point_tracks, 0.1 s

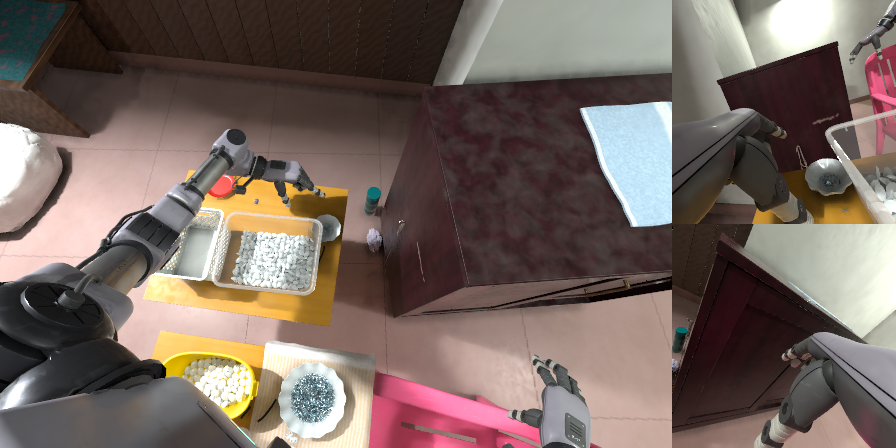R 379 326 608, 9 15 99, 53 -85 8, 96, tips 15 -12 123, 26 105 124, 5 106 125, -16 106 122, -40 102 103. L -89 -76 884, 46 59 66, -89 30 35, 70, tips 15 13 123, 26 -102 125, 5 -43 74, -11 -40 66, -27 -38 60. Base. Head 38 69. Camera 905, 0 -36 -93
0: (566.5, 416.8, 0.490)
1: (512.8, 414.2, 0.604)
2: (541.2, 362.2, 0.612)
3: (0.015, -0.012, 0.123)
4: (0.026, 0.105, 0.124)
5: (0.005, 0.106, 0.125)
6: (-0.016, 0.106, 0.122)
7: (-0.040, 0.102, 0.103)
10: (279.4, 166.8, 0.804)
11: (290.7, 201.5, 0.900)
12: (317.5, 191.1, 0.868)
13: (0.015, 0.013, 0.123)
14: (0.026, -0.102, 0.125)
15: (0.005, -0.043, 0.074)
16: (-0.011, -0.040, 0.066)
17: (-0.027, -0.038, 0.060)
base: (0.000, 0.000, 0.000)
head: (0.666, 1.200)

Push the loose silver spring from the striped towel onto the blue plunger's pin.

0: (567.1, 417.3, 0.490)
1: (513.2, 414.5, 0.603)
2: (541.5, 362.5, 0.612)
10: (289.6, 176.5, 0.819)
11: (299.9, 211.4, 0.909)
12: (326.3, 203.0, 0.871)
14: (0.026, -0.105, 0.125)
17: (-0.027, -0.037, 0.059)
